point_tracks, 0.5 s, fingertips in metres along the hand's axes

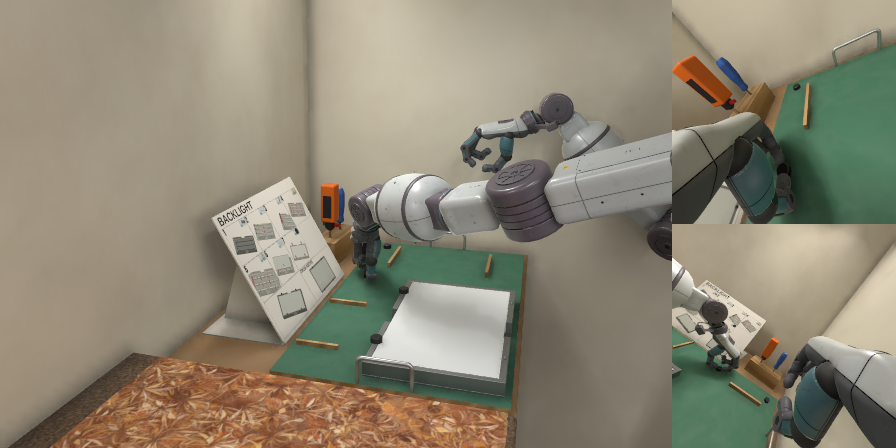R 383 -149 1665, -36 87 34, -91 -41 10, 6, tips 24 39 133, 26 77 136, 9 54 93. L 81 136 1617, 1 96 28, 21 27 -94, 8, tips 24 -37 133, 26 -77 135, 9 -54 93. Base. Camera 599, -1 -96 -28
0: (496.1, 127.1, 1.624)
1: (480.9, 170.0, 1.663)
2: (471.9, 166.1, 1.666)
3 thumb: (0.024, 0.039, 0.133)
4 index: (0.026, 0.077, 0.136)
5 middle: (0.009, 0.054, 0.093)
10: (366.0, 231.2, 1.584)
11: (367.2, 276.8, 1.604)
12: (364.5, 273.1, 1.630)
13 thumb: (0.024, -0.037, 0.133)
14 index: (0.026, -0.077, 0.135)
15 middle: (0.009, -0.054, 0.093)
base: (0.000, 0.000, 0.000)

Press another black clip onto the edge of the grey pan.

0: (496.1, 127.2, 1.624)
1: (480.8, 170.0, 1.664)
2: (471.9, 166.2, 1.666)
4 index: (0.026, 0.076, 0.135)
5 middle: (0.008, 0.054, 0.093)
10: (366.3, 221.5, 1.576)
11: (367.3, 267.1, 1.598)
12: (365.0, 264.1, 1.620)
13 thumb: (0.025, -0.041, 0.132)
14 index: (0.027, -0.074, 0.134)
15 middle: (0.009, -0.054, 0.085)
